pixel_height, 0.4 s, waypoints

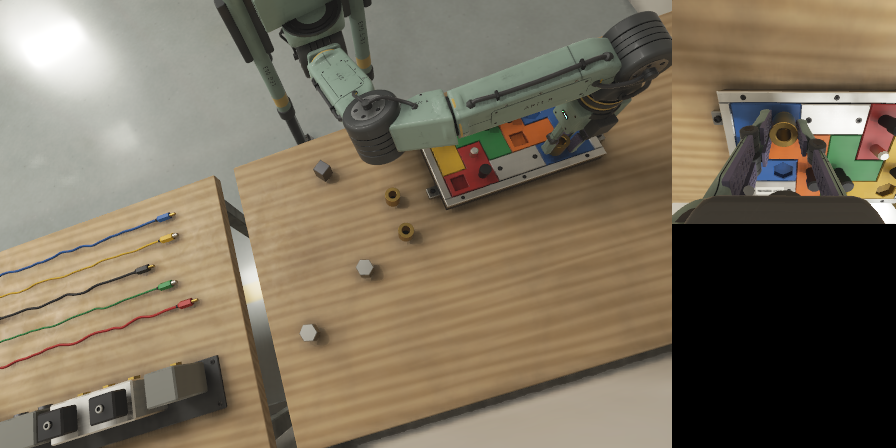R 330 704 364, 0 100 0, -96 0 -29, 31. Base. Camera 769, -16 94 29, 99 16 0

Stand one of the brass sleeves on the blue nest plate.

R557143056500500500470 B500500500
